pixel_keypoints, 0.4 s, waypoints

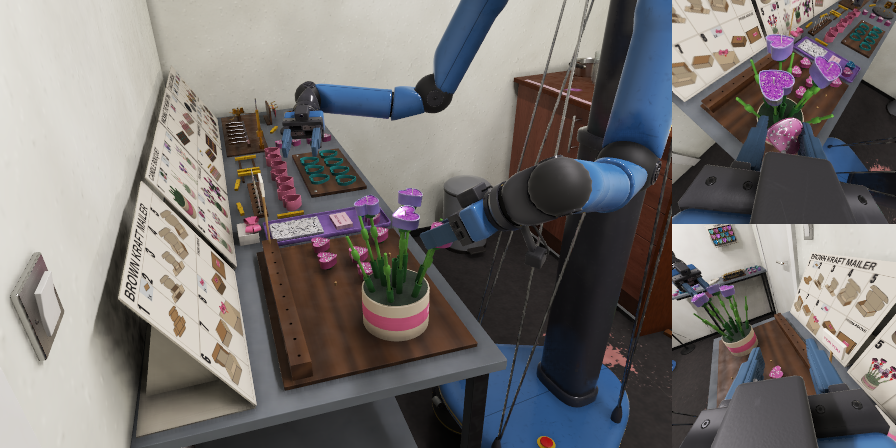R -83 -171 1161, -6 72 -70, -99 2 10, 57. L 169 15 825, -52 28 80, 71 -37 60, 42. Base. Camera 660, -6 -88 -48

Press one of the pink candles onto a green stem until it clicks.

R468343500 L656485507608509502590527509 B500500500
